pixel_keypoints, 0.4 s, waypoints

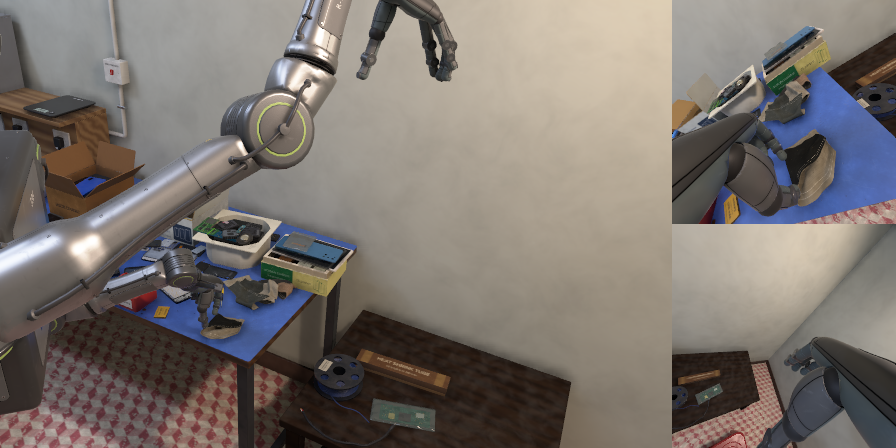R 110 -260 978, -7 88 48, 94 -10 31, 114, tips 18 -13 147, 25 124 148, 5 125 149, -15 125 145, -33 123 122. L -346 253 1591, -8 88 46, -26 43 -87, 25, tips 17 -26 148, 18 -86 149, 8 -52 88, -12 -48 79, -25 -47 71. Camera 1054, 7 -87 -48

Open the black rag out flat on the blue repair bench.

R573158500527271500599269500 L375584508372646506380630510t500500500i500500500m500500499r500500500l500501499
